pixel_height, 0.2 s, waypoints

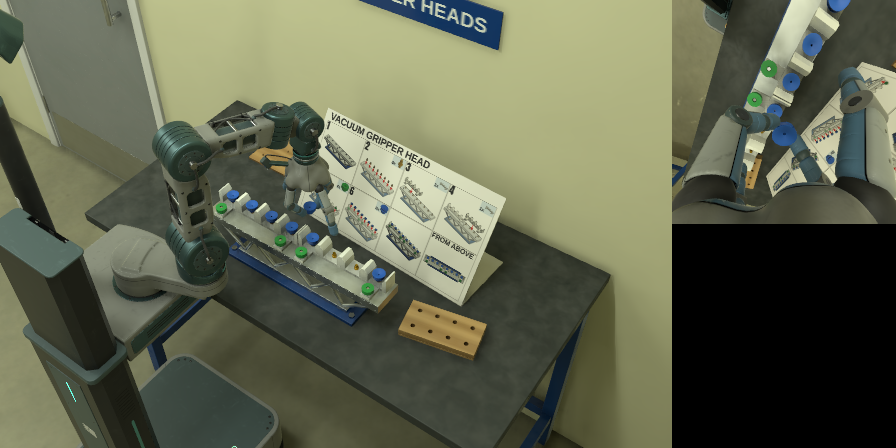R -105 1349 1383, 0 100 0, 80 0 60, 22, tips 0 -20 156, 98 0 156, 0 21 157, -97 0 156. Base. Camera 1579, -2 71 70, 100 3 0

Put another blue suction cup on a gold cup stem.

R323218226499510499485t500516492i500500500m500472484 B500500500
